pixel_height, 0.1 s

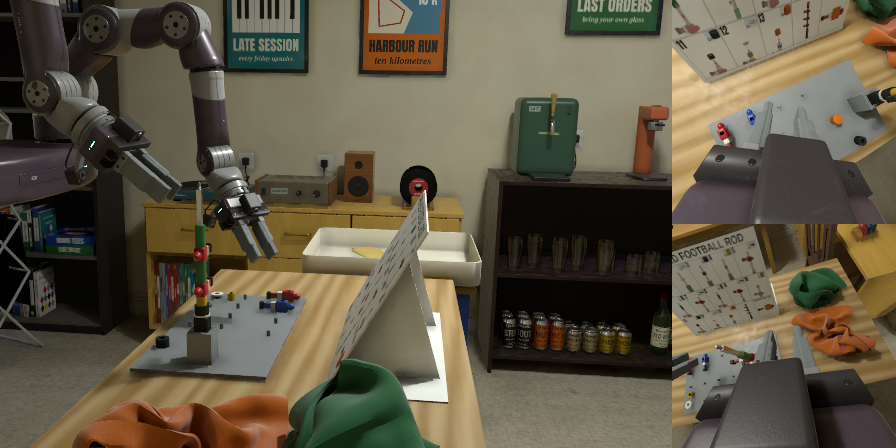R -249 150 982, 77 61 -17, -22 0 -98, 26. L -140 321 1290, 47 76 -44, -67 -1 -74, 33. Base. Camera 466, 0 20 98, 100 -2 0

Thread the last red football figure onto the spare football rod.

R164189316 L269256131501482499500 B500500500
